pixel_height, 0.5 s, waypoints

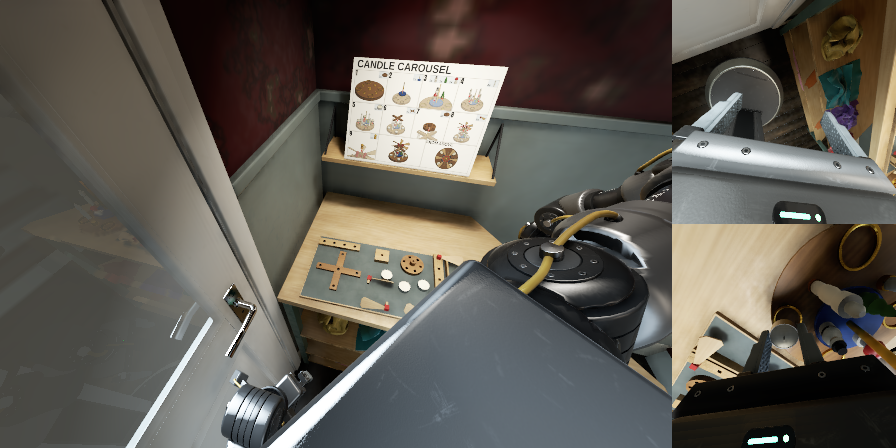R 530 676 401, -1 100 0, 67 0 -74, 36. L -111 689 91, 9 97 24, 72 -23 66, 110. Base. Head -38 47. Camera 749, 0 73 69, 100 0 0

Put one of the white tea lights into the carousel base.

R501281054500500500490 L288397060 B500500500
